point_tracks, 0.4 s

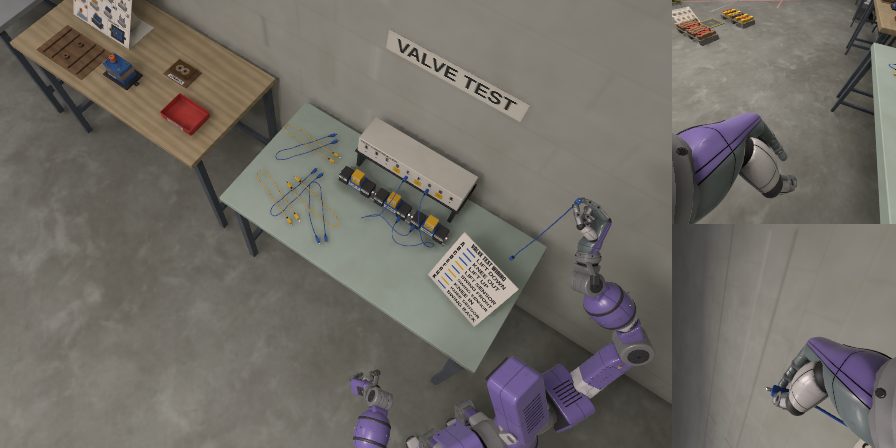R 645 -51 1351, -63 -76 -14, 77 -63 -11, 1, tips 16 35 124, 16 58 125, 7 45 62, -10 43 56. L 114 573 1954, 33 -15 93, 92 -20 -35, 13, tips 15 -27 124, 15 -67 125, 6 -43 74, -10 -40 66. Base. Camera 2198, 2 -41 -91
0: (605.1, 238.2, 1.368)
1: (576.3, 206.3, 1.352)
2: (582.9, 201.3, 1.350)
3: (0.016, 0.035, 0.124)
4: (0.016, 0.058, 0.125)
5: (0.007, 0.045, 0.062)
6: (-0.010, 0.043, 0.056)
10: (355.8, 387.3, 1.842)
11: (369.0, 372.9, 1.949)
12: (360.8, 373.7, 1.960)
13: (0.015, -0.027, 0.124)
14: (0.015, -0.067, 0.125)
15: (0.006, -0.043, 0.074)
16: (-0.010, -0.040, 0.066)
base: (0.000, 0.000, 0.000)

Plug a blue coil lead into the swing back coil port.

0: (604.6, 238.2, 1.368)
1: (576.1, 206.2, 1.352)
2: (582.4, 201.4, 1.350)
3: (0.019, 0.057, 0.115)
4: (0.020, 0.036, 0.115)
10: (355.6, 387.3, 1.843)
11: (368.8, 372.8, 1.949)
12: (360.6, 373.7, 1.961)
15: (0.006, -0.044, 0.074)
base: (0.024, 0.035, -0.045)
